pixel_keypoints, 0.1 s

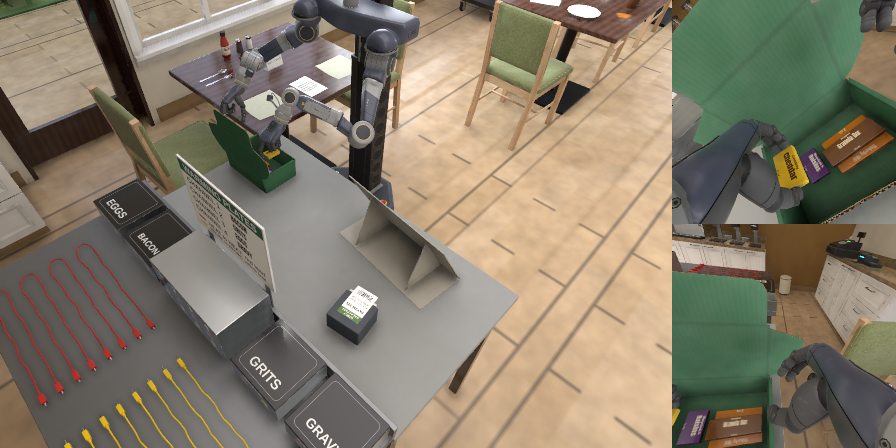R -408 -423 1802, 17 91 37, -93 27 -24, 41, tips 15 19 124, 23 75 125, 6 75 125, -11 40 66, -22 39 59. L -262 -290 1770, 1 67 75, 73 -51 45, 53, tips 15 -11 125, 24 -79 125, 7 -79 125, -10 -43 56, -22 -42 51. Base. Camera 2035, 0 -67 -75

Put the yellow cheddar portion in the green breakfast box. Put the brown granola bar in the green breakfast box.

R385290510398334496385337500t500504500i500496500m501497500r501500500l500500500 L427370518436401516425410519t502482498i499511498m500507498r500500500l500500500 B500500500
